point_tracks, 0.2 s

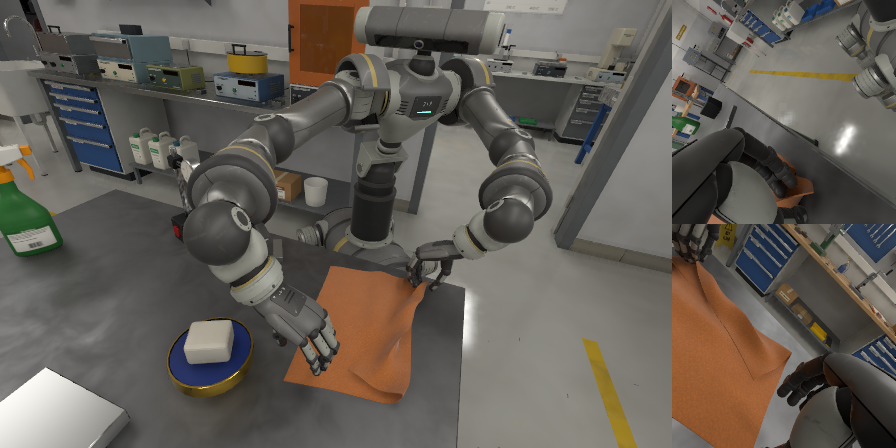R -47 171 444, -6 84 54, 96 19 -21, 48, tips 13 9 104, 18 69 105, 4 70 105, -11 70 102, -23 72 92. L 181 118 642, -18 91 37, 81 35 -47, 16, tips 13 -23 104, 18 -52 105, 4 -52 105, -11 -51 102, -23 -53 92. Camera 453, 6 -84 -53
0: (301.5, 281.2, 0.380)
1: (279.4, 338.2, 0.451)
2: (324.7, 351.5, 0.437)
3: (0.013, 0.009, 0.104)
4: (0.018, 0.069, 0.105)
5: (0.004, 0.070, 0.105)
6: (-0.011, 0.070, 0.102)
7: (-0.023, 0.072, 0.092)
10: (442.0, 227.8, 0.598)
11: (432.4, 285.1, 0.634)
12: (415.8, 277.3, 0.651)
13: (0.013, -0.023, 0.104)
14: (0.018, -0.052, 0.105)
15: (0.004, -0.052, 0.105)
16: (-0.011, -0.051, 0.102)
17: (-0.023, -0.053, 0.092)

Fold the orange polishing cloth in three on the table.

0: (301.4, 281.2, 0.380)
1: (279.3, 338.2, 0.451)
2: (324.6, 351.5, 0.437)
4: (0.018, 0.069, 0.106)
10: (442.1, 227.8, 0.598)
11: (430.5, 284.2, 0.636)
12: (417.6, 278.2, 0.649)
13: (0.012, -0.027, 0.104)
14: (0.018, -0.047, 0.105)
15: (0.004, -0.047, 0.105)
16: (-0.011, -0.045, 0.102)
17: (-0.023, -0.048, 0.092)
